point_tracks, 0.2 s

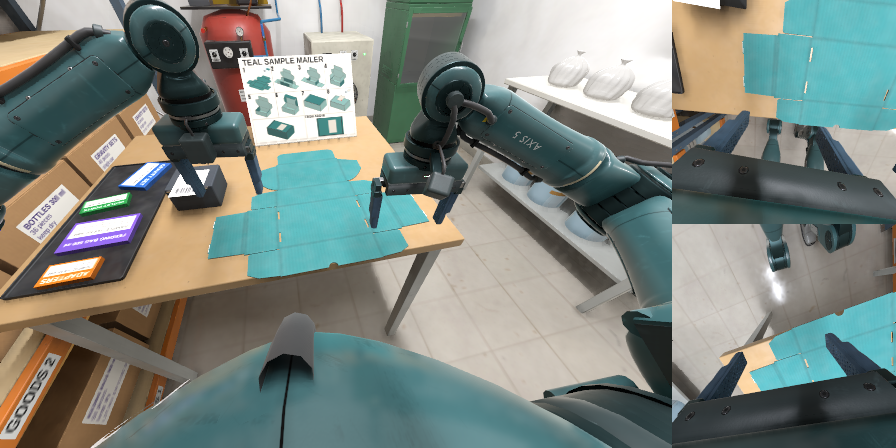R 128 -11 407, 0 69 72, -100 6 -6, 110. L -191 -65 399, -1 67 75, 100 -6 6, 92. Base. Camera 434, 0 -69 -72
0: (424.6, 157.5, 0.321)
1: (440.3, 215.1, 0.411)
2: (370.3, 219.3, 0.403)
10: (197.8, 118.2, 0.310)
11: (260.0, 185.0, 0.403)
12: (195.4, 188.0, 0.396)
base: (0.000, 0.000, 0.000)

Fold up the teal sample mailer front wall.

0: (413.5, 161.9, 0.335)
1: (433.1, 222.0, 0.415)
2: (362.8, 215.5, 0.427)
10: (213.9, 136.4, 0.307)
11: (260.4, 197.8, 0.404)
12: (221.3, 193.7, 0.406)
